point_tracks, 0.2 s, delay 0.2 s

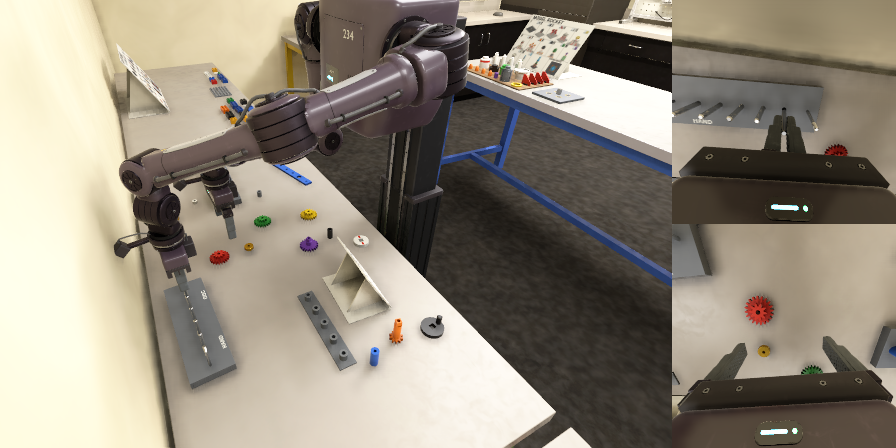R -303 -4 1032, 0 80 60, -50 -52 69, 110. L -347 135 854, -1 80 60, -49 -52 69, 7. Base. Camera 699, 0 -80 -60
0: (216.1, 183.7, 0.960)
1: (231.6, 234.3, 0.987)
2: (217.7, 209.6, 1.078)
10: (168.3, 241.7, 0.782)
11: (180.8, 278.8, 0.863)
12: (183.3, 286.2, 0.845)
base: (0.000, 0.000, 0.000)

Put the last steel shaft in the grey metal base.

0: (216.2, 183.7, 0.960)
1: (231.6, 234.3, 0.987)
2: (217.7, 209.6, 1.077)
10: (168.3, 242.4, 0.782)
11: (181.0, 280.3, 0.861)
12: (182.8, 285.9, 0.847)
